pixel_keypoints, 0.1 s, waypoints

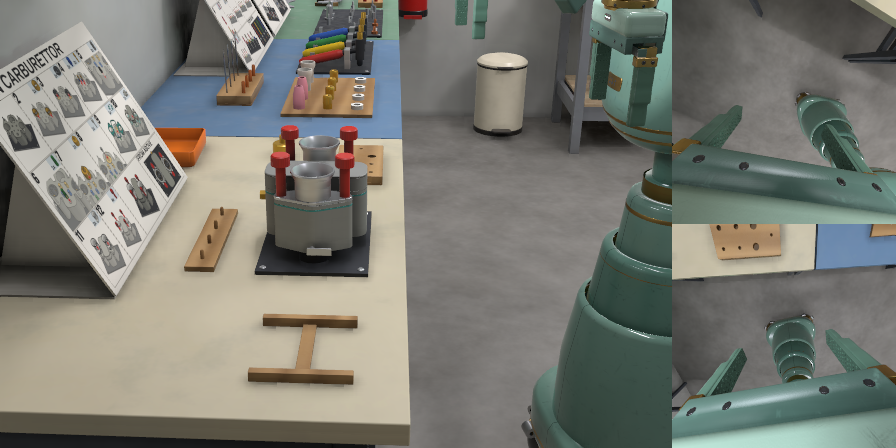R 228 -340 1501, 1 92 40, -11 -40 91, 110. L 353 -153 1105, 1 92 40, -11 -40 91, 110. Base. Camera 529, -1 -92 -40

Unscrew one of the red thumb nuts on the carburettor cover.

R635116499641213499622191499 L789174499758299499799341499 B537543507
